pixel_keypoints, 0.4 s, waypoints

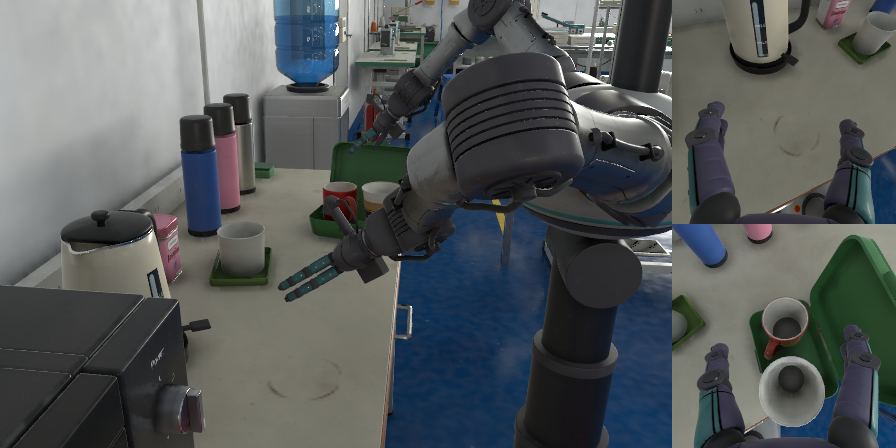R 62 -169 1305, -55 57 61, 56 -30 78, 83, tips 0 -50 96, 8 50 97, -8 49 97. L -28 62 739, -67 41 62, 54 -30 78, 83, tips 0 50 96, 8 -49 97, -8 -49 97. Camera 515, 0 -93 -36

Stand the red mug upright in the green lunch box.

done
